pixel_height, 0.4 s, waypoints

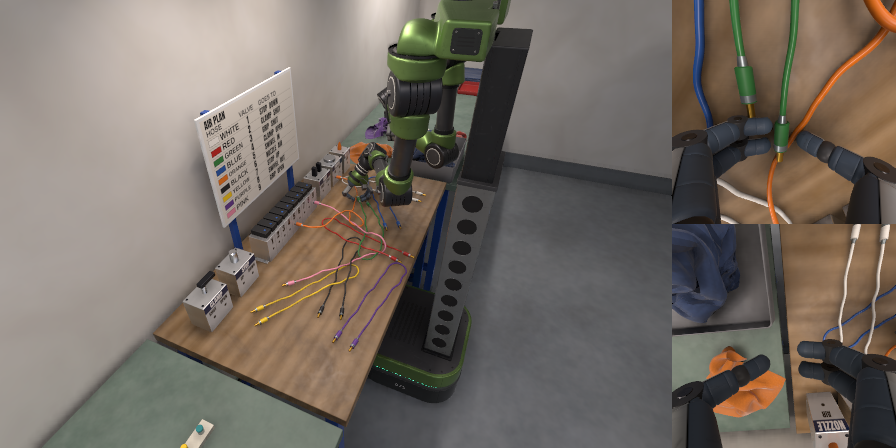R 257 797 1643, 9 99 -5, -41 0 -91, 26, tips 0 -22 130, 12 21 131, -12 21 131. L 72 967 1386, 0 100 0, -98 0 -22, 24, tips 0 21 129, 12 -20 130, -12 -20 131. Base. Camera 969, -2 62 78, 100 3 0

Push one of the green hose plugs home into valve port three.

R394138173500501499501t500500500i500501500m500501500 L357200002500500500490t500495500i500505500m500505500 B500500500
